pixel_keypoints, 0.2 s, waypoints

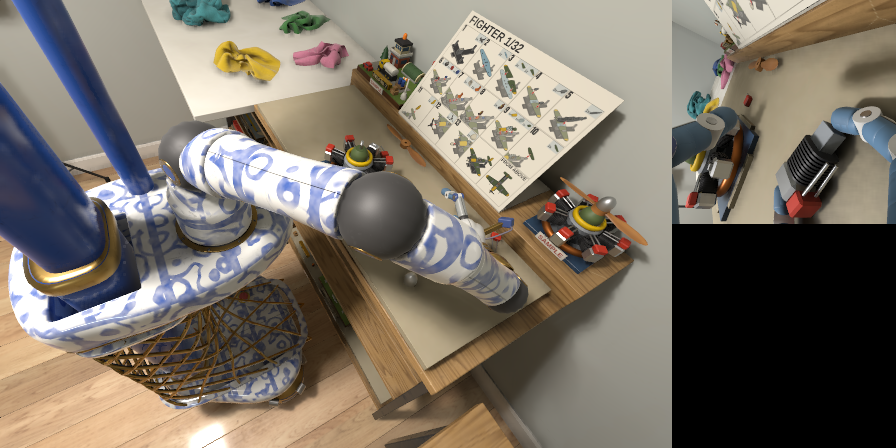R 245 -29 746, -15 -57 81, -5 82 57, 82, tips 0 -49 147, 42 25 146, -43 25 147. Base. Camera 1451, 10 -60 -80

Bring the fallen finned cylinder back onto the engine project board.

R628527500609454503598505497t500503500i497498500m503498500 B500500500
